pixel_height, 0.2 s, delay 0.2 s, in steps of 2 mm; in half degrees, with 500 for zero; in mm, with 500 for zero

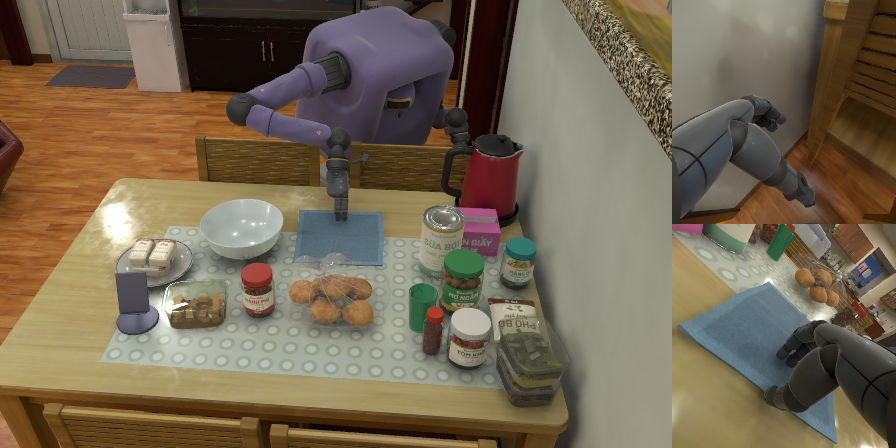R 15 1014 1461, -1 100 -7, -6 -7 -100, 38, tips 16 13 105, 26 67 106, 7 67 106. L 416 1129 1837, -41 84 -35, -84 -20 50, 83, tips 17 11 104, 26 -92 107, 7 -92 107. Camera 1794, 0 59 81, 100 0 0

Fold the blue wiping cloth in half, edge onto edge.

R341212388500500500501t501500501i500500500m500500500 L457175333
